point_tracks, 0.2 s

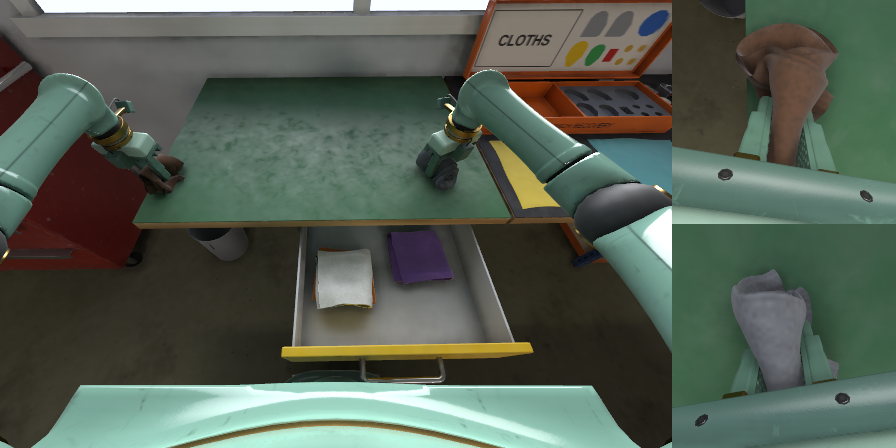R 261 -144 637, -5 46 89, 89 -39 25, 25. L -449 -126 617, 6 44 90, 99 10 -11, 21. Base. Head 0 57. Camera 1279, 0 -54 -84
0: (457.0, 131.8, 0.531)
1: (427.7, 170.9, 0.632)
2: (441.0, 165.2, 0.643)
10: (117.4, 138.0, 0.509)
11: (165.6, 174.1, 0.614)
12: (150.9, 172.9, 0.619)
base: (0.000, 0.000, 0.000)
head: (0.001, 0.999)

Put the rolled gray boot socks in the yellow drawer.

0: (456.8, 132.0, 0.532)
1: (428.3, 170.6, 0.633)
2: (440.1, 165.6, 0.643)
10: (117.8, 137.9, 0.510)
11: (165.0, 174.0, 0.616)
12: (151.8, 172.8, 0.620)
head: (0.004, 0.997)
